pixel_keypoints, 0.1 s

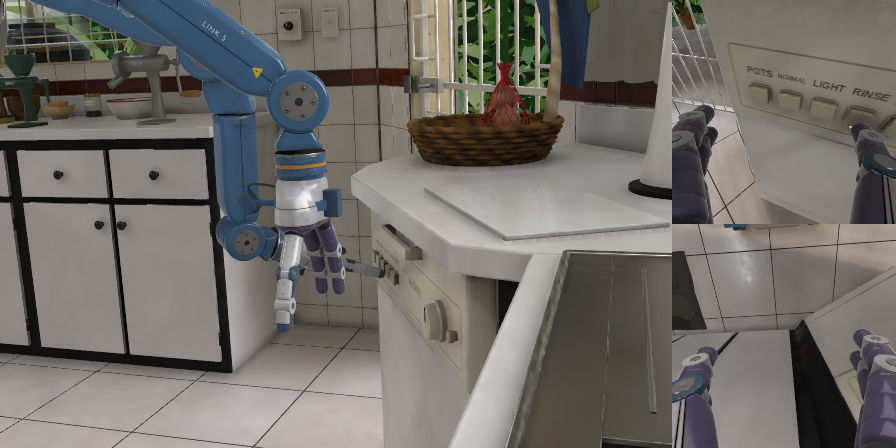R -32 89 987, 5 98 20, 33 -21 92, 126, tips 0 -75 146, 12 74 147, -12 74 147. L 36 73 1521, 85 22 48, 46 16 -88, 126, tips 0 75 145, 12 -74 147, -12 -74 147. Camera 1151, -5 -98 -21

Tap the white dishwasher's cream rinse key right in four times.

R466462499449639499493586499t500500500i500500500m500500500 L460537499536570500499546500t500500500
